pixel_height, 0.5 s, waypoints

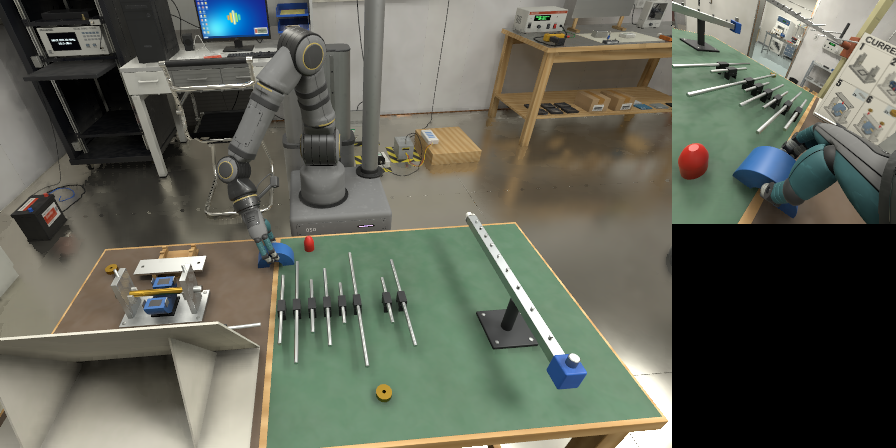R -166 601 702, 34 94 4, 12 0 -99, 36, tips 13 14 105, 18 63 106, 4 63 106. Base. Camera 637, -1 60 80, 100 2 0

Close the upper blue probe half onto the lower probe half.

R273248041500499501483t503532490i499480494m500488495 B500499500
